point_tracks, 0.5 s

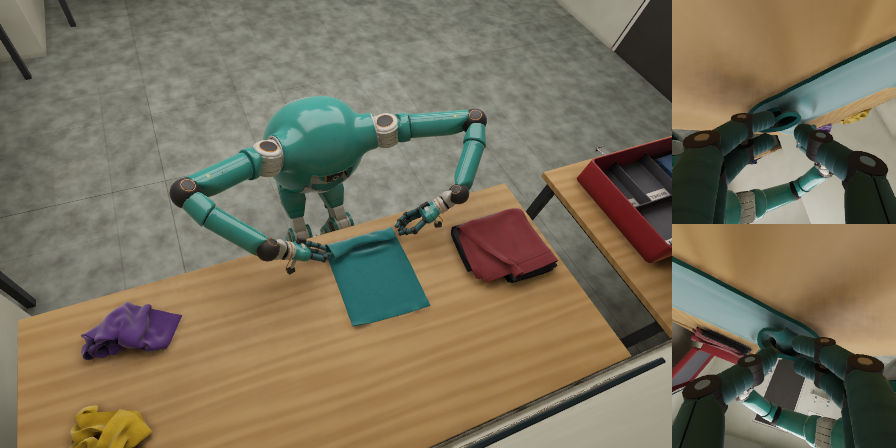R -40 100 1473, 72 9 69, -61 -39 69, 13, tips 0 -15 145, 12 15 146, -12 16 146. L 238 19 1554, -81 53 24, 10 54 -83, 17, tips 0 18 146, 12 -16 147, -12 -16 147. Base. Camera 2130, 8 -55 -83
0: (296.0, 250.5, 1.391)
1: (326.3, 254.2, 1.462)
2: (320.6, 249.9, 1.485)
3: (0.000, -0.015, 0.145)
4: (0.012, 0.015, 0.146)
5: (-0.012, 0.016, 0.146)
10: (429.3, 210.5, 1.525)
11: (401.8, 231.1, 1.539)
12: (399.4, 225.5, 1.570)
13: (0.000, 0.018, 0.146)
14: (0.012, -0.016, 0.147)
15: (-0.012, -0.016, 0.147)
base: (0.000, 0.000, 0.000)

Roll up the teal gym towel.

0: (292.8, 250.7, 1.381)
1: (323.7, 253.9, 1.451)
2: (317.3, 250.3, 1.476)
3: (0.000, -0.017, 0.146)
4: (0.012, 0.016, 0.147)
5: (-0.012, 0.016, 0.147)
10: (432.6, 208.5, 1.522)
11: (404.8, 228.7, 1.535)
12: (402.9, 223.9, 1.567)
14: (0.012, -0.017, 0.146)
15: (-0.012, -0.017, 0.147)
